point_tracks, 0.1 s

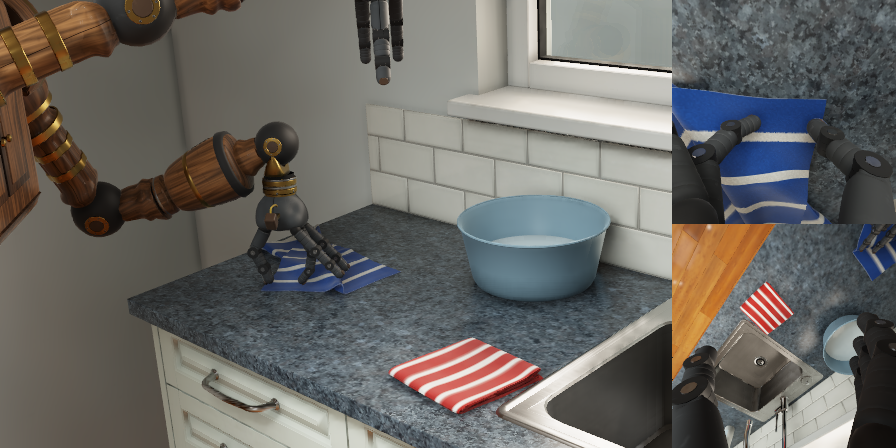R 63 -220 1412, 7 94 34, 3 -34 94, 126, tips 0 -75 145, 23 74 147, 0 74 147, -23 74 147. L -89 90 1841, 5 97 22, -97 0 23, 44, tips 0 31 145, 23 -103 129, 0 -30 147, -23 -102 129. Camera 718, -8 -94 -34
0: (375.9, -30.3, 1.372)
1: (382.2, 71.1, 1.343)
2: (380.6, 50.3, 1.481)
3: (0.000, -0.075, 0.145)
4: (0.023, 0.074, 0.147)
5: (0.000, 0.074, 0.147)
6: (-0.023, 0.074, 0.147)
10: (280.2, 207.3, 1.815)
11: (267.3, 273.7, 1.848)
12: (302.0, 274.0, 1.833)
13: (0.000, 0.031, 0.145)
14: (0.023, -0.103, 0.129)
15: (0.000, -0.030, 0.147)
16: (-0.023, -0.102, 0.129)

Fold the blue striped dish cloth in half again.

0: (375.5, -30.5, 1.372)
1: (381.9, 70.9, 1.343)
2: (380.2, 50.1, 1.481)
10: (280.2, 209.0, 1.817)
11: (267.5, 275.3, 1.850)
12: (302.0, 275.6, 1.835)
13: (0.000, 0.032, 0.145)
16: (-0.023, -0.103, 0.129)
